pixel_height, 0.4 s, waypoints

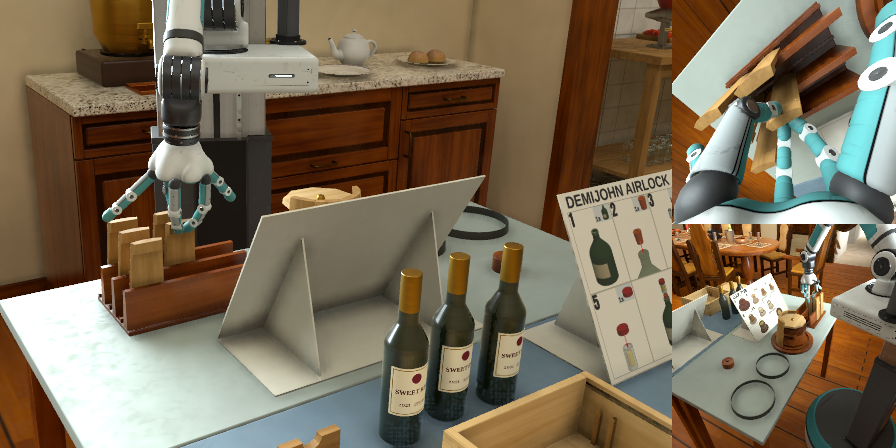R -250 466 1225, -6 99 9, 56 11 -82, 14, tips 0 -17 147, 112 -36 129, 8 11 147, -8 11 147, -113 -37 129. Base. Camera 624, 1 35 94, 100 -4 0

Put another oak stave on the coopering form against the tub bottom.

R181198198500501500486t500518490i493502506m491487491r507490492l509503507
